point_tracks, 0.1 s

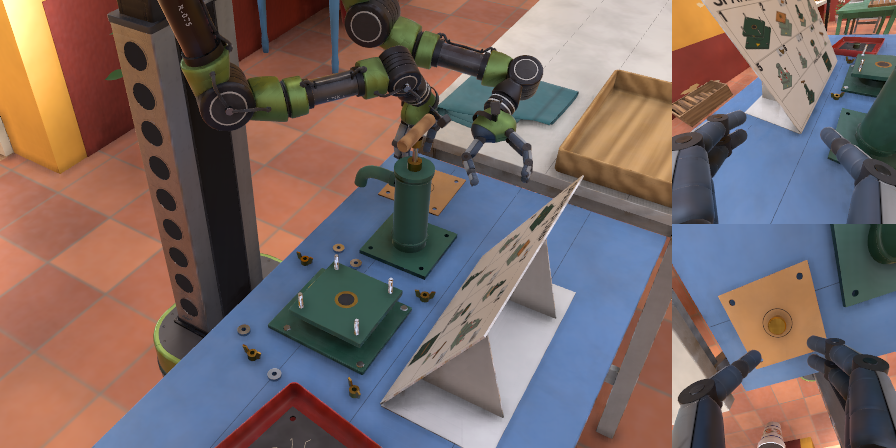R 179 -158 1552, 2 77 63, -72 45 -53, 50, tips 0 -34 145, 12 33 147, -12 33 147. L 326 -96 1400, 0 91 -41, -97 11 22, 81, tips 0 49 145, 12 -49 146, -12 -48 147. Base. Camera 1737, -1 -76 -64
0: (418.7, 103.8, 1.476)
1: (426.1, 145.4, 1.570)
2: (405.3, 158.0, 1.533)
3: (0.000, -0.034, 0.145)
4: (0.012, 0.033, 0.147)
5: (-0.012, 0.033, 0.147)
10: (492.5, 123.6, 1.450)
11: (472.7, 177.8, 1.411)
12: (524.3, 171.7, 1.389)
13: (0.000, 0.049, 0.145)
14: (0.012, -0.049, 0.146)
15: (-0.012, -0.048, 0.147)
base: (0.000, 0.000, 0.000)

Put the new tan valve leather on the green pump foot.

0: (428.0, 113.6, 1.494)
1: (433.6, 153.4, 1.591)
2: (415.0, 167.0, 1.552)
10: (492.5, 123.6, 1.450)
11: (472.6, 177.8, 1.411)
12: (524.4, 171.7, 1.389)
15: (-0.012, -0.048, 0.146)
